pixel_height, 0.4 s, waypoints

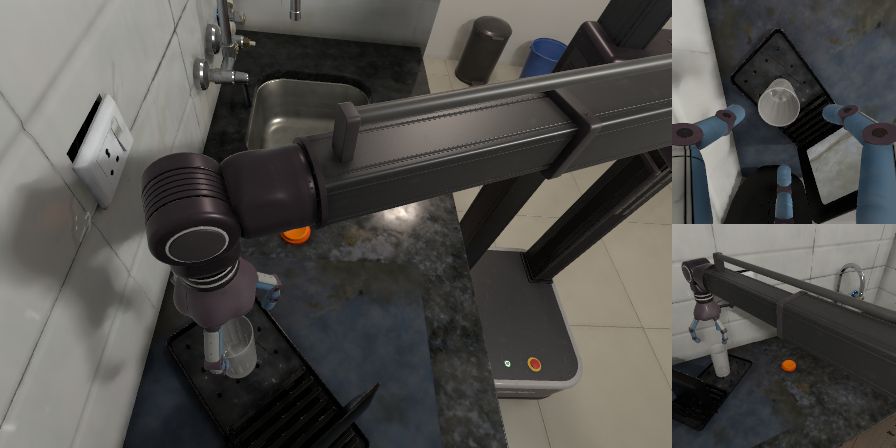R -91 511 189, 0 100 0, 86 0 -50, 95, tips 0 -56 147, 48 27 146, -48 28 146. Camera 735, 8 82 57, 99 -10 0

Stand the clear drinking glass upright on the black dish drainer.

done
